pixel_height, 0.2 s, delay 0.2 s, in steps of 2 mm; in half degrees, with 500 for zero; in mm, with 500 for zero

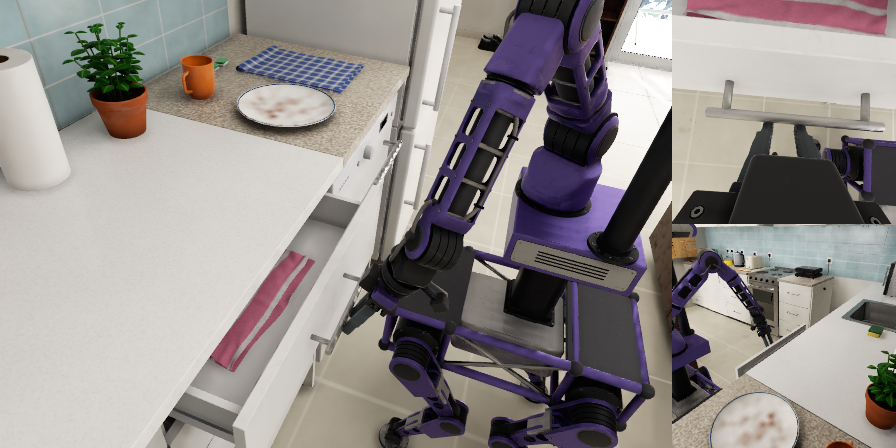R 68 666 552, -41 90 15, 35 1 94, 26. Camera 1462, 4 63 78, 100 -6 0

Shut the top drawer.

R310304399500500501501
